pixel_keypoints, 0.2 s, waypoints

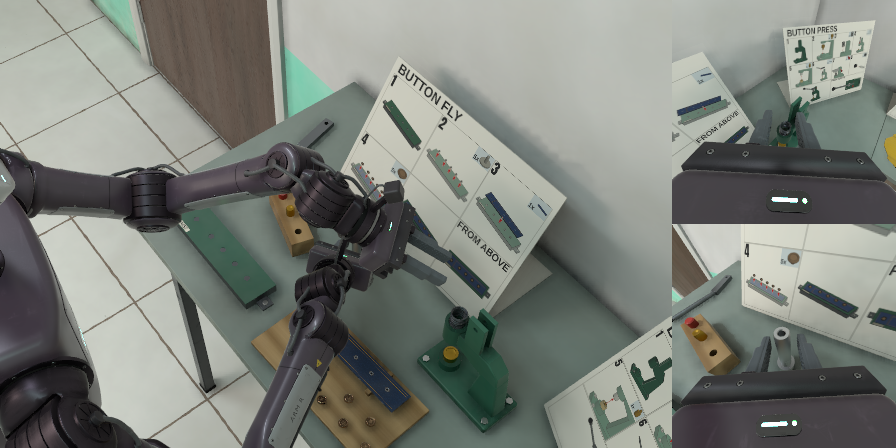R 40 41 1602, 31 -33 89, 93 29 -22, 37. L 156 64 1329, 83 48 29, -25 78 -57, 33. Base. Camera 1388, 0 -59 -80

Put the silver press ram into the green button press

R500562492516522490526527495 L538505499598583500605541500 B501500500
